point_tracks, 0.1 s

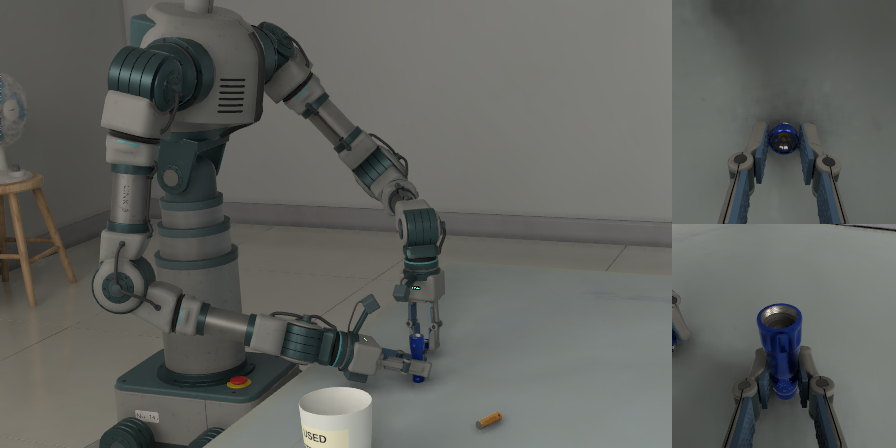R 146 248 1934, 94 22 26, 21 21 -95, 20. L 166 217 2067, 6 97 24, -86 -7 50, 26. Camera 725, -6 -97 -23
0: (354.4, 351.5, 1.903)
1: (415.3, 360.7, 1.953)
2: (421.7, 368.3, 1.915)
10: (421.0, 277.6, 2.039)
11: (412.7, 337.4, 2.079)
12: (434.8, 340.4, 2.055)

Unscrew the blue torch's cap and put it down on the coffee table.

0: (354.5, 351.5, 1.904)
1: (416.9, 362.6, 1.944)
2: (420.2, 366.5, 1.925)
10: (421.0, 278.0, 2.038)
11: (407.5, 337.2, 2.083)
12: (440.0, 341.6, 2.049)
